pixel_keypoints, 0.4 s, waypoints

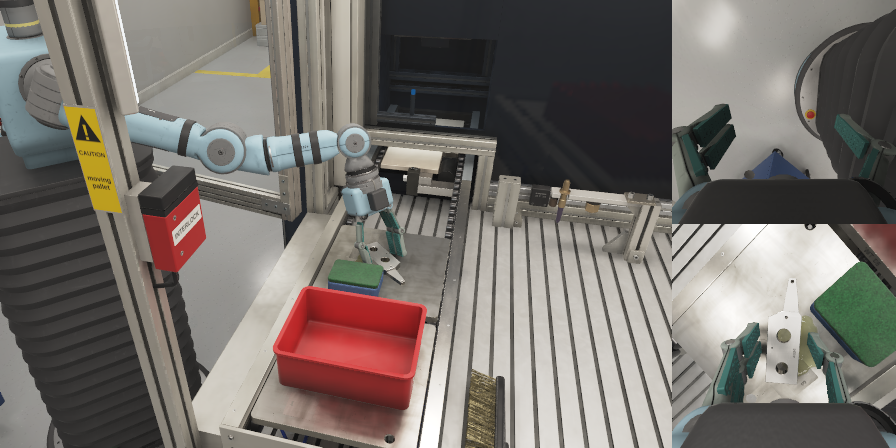R 92 59 1071, 26 93 27, -84 35 -41, 61. L -705 141 1678, 6 78 63, 48 53 -70, 120. Camera 1595, -1 -84 -53

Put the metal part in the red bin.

R530458501555536494535549507 L262522500
